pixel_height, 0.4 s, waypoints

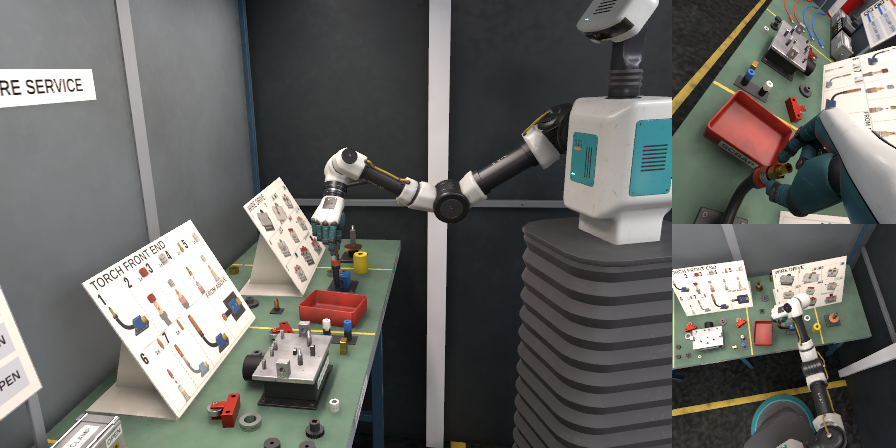R -21 449 1357, 0 100 0, -33 0 -94, 11, tips 15 28 125, 15 65 126, 6 44 74, -10 40 66, -21 39 59. Base. Camera 600, -1 27 96, 100 4 0

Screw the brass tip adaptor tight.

R334247152500494500499t500500500i499501499m500500500r500500500l500500500 B500500500
